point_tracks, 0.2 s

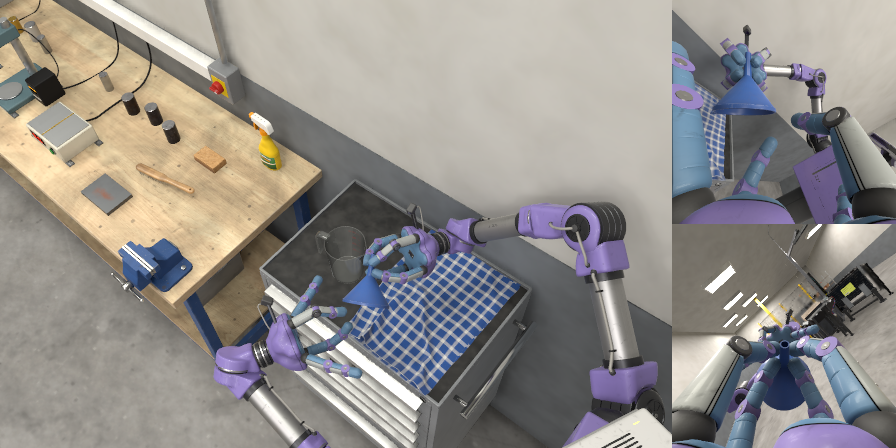R 92 105 1541, -87 28 -40, -12 68 72, 19, tips 0 -18 178, 19 1 178, 2 20 178, -19 -1 177. L 15 222 1455, 92 -38 7, -23 -69 -69, 36, tips 0 28 179, 145 0 159, 0 -28 179, -146 0 158. Camera 1640, -7 -59 -81
0: (413.1, 251.4, 1.590)
1: (374.1, 260.8, 1.527)
2: (371.4, 270.8, 1.555)
3: (0.000, -0.018, 0.178)
4: (0.019, 0.001, 0.178)
5: (0.002, 0.020, 0.178)
6: (-0.019, -0.001, 0.177)
10: (293.3, 339.9, 1.446)
11: (338.8, 312.3, 1.435)
12: (344.2, 326.5, 1.474)
13: (0.000, 0.028, 0.179)
14: (0.145, 0.000, 0.159)
15: (0.000, -0.028, 0.179)
16: (-0.146, 0.000, 0.158)

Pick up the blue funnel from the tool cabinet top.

0: (413.1, 251.5, 1.590)
1: (373.5, 262.8, 1.532)
2: (371.9, 268.9, 1.550)
3: (0.002, -0.007, 0.172)
4: (0.006, -0.010, 0.169)
5: (-0.009, 0.006, 0.170)
6: (-0.005, 0.009, 0.171)
10: (299.0, 330.1, 1.453)
11: (344.6, 302.9, 1.444)
12: (349.5, 317.4, 1.483)
14: (0.146, 0.000, 0.158)
16: (-0.146, 0.000, 0.157)
